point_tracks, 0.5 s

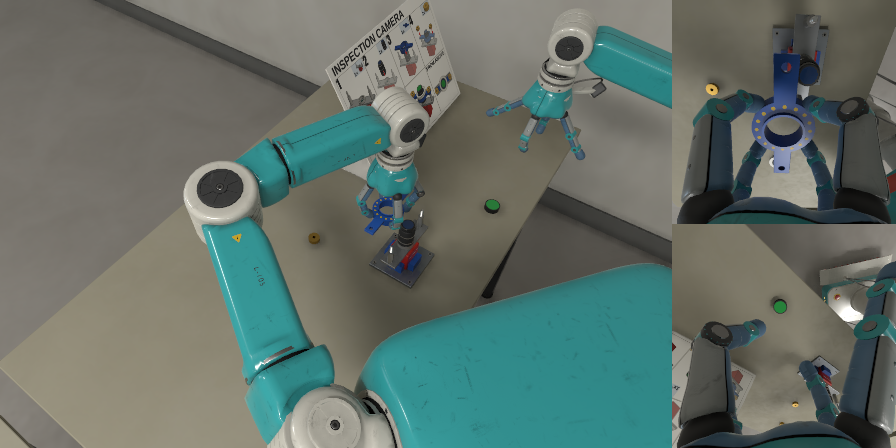R 380 -167 996, 0 62 78, -64 60 -48, 50, tips 0 -32 123, 93 0 111, 0 32 123, -95 0 110. L 95 -26 935, 0 62 78, 98 -15 12, 51, tips 0 32 123, 33 0 123, 0 -33 123, -32 0 123. Camera 897, 0 -62 -78
0: (552.3, 84.7, 0.902)
1: (540.0, 127.1, 1.013)
2: (523.3, 146.1, 0.980)
3: (0.000, -0.032, 0.123)
4: (0.093, 0.000, 0.111)
5: (0.000, 0.032, 0.123)
6: (-0.095, 0.000, 0.110)
10: (393.1, 161.0, 0.842)
11: (406.5, 205.6, 0.939)
12: (368.4, 211.5, 0.931)
13: (0.000, 0.032, 0.123)
14: (0.033, 0.000, 0.123)
15: (0.000, -0.033, 0.123)
16: (-0.032, 0.000, 0.123)

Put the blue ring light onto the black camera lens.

3: (0.000, -0.031, 0.123)
4: (0.096, 0.000, 0.109)
6: (-0.097, 0.000, 0.108)
10: (413.6, 167.5, 0.869)
11: (420.5, 210.8, 0.967)
12: (391.0, 214.9, 0.960)
13: (0.000, 0.010, 0.113)
14: (0.001, -0.003, 0.108)
15: (0.001, 0.000, 0.107)
16: (0.000, -0.003, 0.108)
